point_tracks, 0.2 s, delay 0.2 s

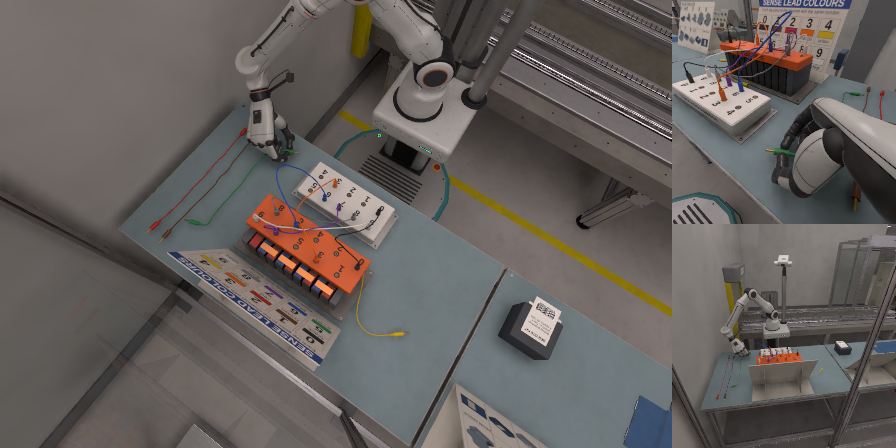R -157 -236 1252, 44 47 76, -30 88 -37, 0, tips 25 49 155, 26 77 157, 9 61 94, -14 58 84, -30 58 76. Base. Camera 1113, 5 -35 -94
0: (267.3, 128.9, 1.161)
1: (289.2, 150.2, 1.256)
2: (287.1, 155.0, 1.249)
3: (0.025, 0.049, 0.155)
4: (0.026, 0.077, 0.157)
5: (0.009, 0.061, 0.094)
6: (-0.014, 0.058, 0.084)
7: (-0.030, 0.058, 0.076)
base: (0.000, 0.000, 0.000)

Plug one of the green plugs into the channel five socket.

0: (271.2, 117.9, 1.105)
1: (287.6, 142.6, 1.208)
2: (286.7, 147.3, 1.198)
3: (0.025, 0.053, 0.154)
4: (0.027, 0.074, 0.156)
5: (0.009, 0.062, 0.094)
6: (-0.015, 0.060, 0.083)
